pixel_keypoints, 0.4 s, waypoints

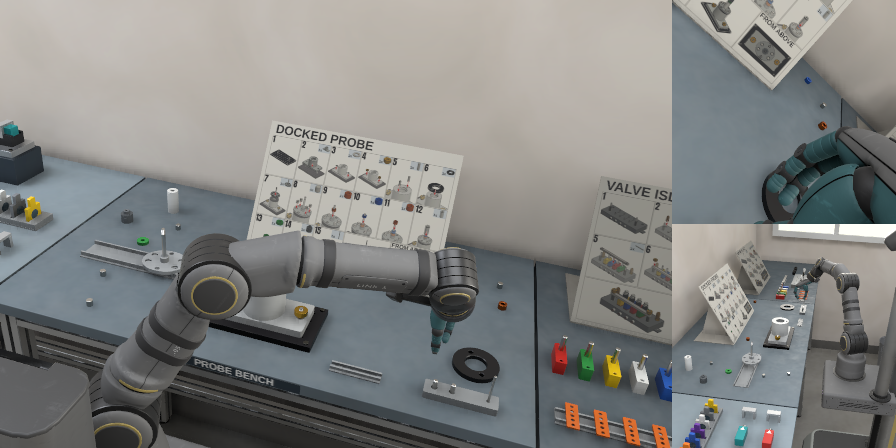R 168 190 1018, -12 88 47, 42 -38 82, 22, tips 13 22 105, 20 57 105, 6 57 105. Base. Camera 1592, 9 -87 -48

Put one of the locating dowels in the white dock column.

R622592480605695483612672483t500500500i500499500m500500500 B500500500
